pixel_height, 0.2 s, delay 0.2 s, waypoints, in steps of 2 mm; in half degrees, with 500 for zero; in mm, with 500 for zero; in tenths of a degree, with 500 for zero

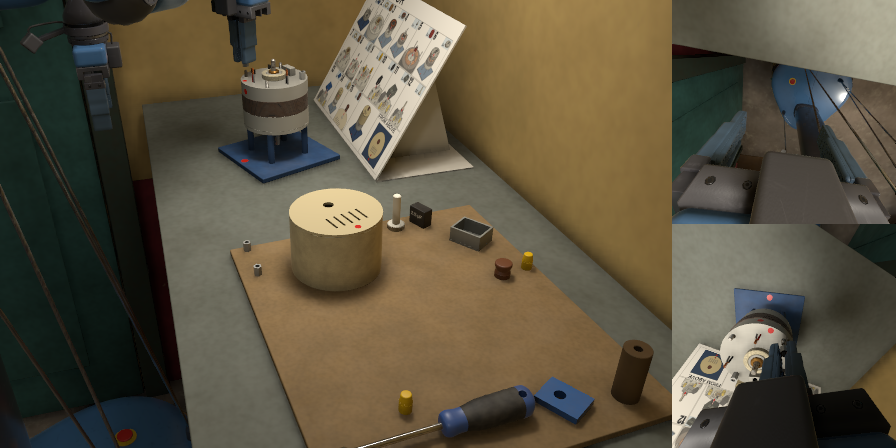R -166 361 1197, 0 100 0, -80 0 60, 9. L -404 430 1102, 0 100 0, 28 0 -96, 94. Base. Camera 1406, 0 51 86, 100 1 0

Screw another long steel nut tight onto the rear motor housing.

R245059518500500500491 L102111488 B500500500
